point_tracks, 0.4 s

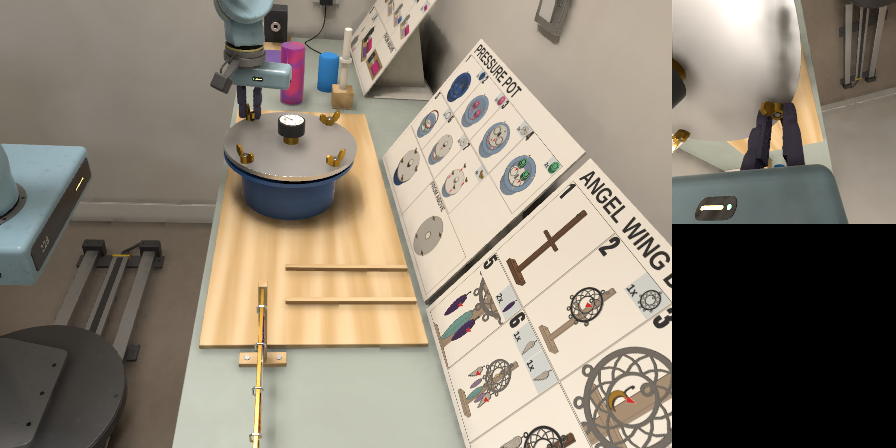R -161 -203 924, -8 79 60, -100 -10 -1, 14. Base. Camera 549, 8 -79 -60
0: (243.6, 42.1, 0.852)
1: (254.5, 110.4, 0.924)
2: (235.8, 108.6, 0.924)
base: (0.000, 0.000, 0.000)

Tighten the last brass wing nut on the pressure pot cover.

0: (244.4, 41.5, 0.854)
1: (250.9, 110.0, 0.924)
2: (240.9, 107.6, 0.929)
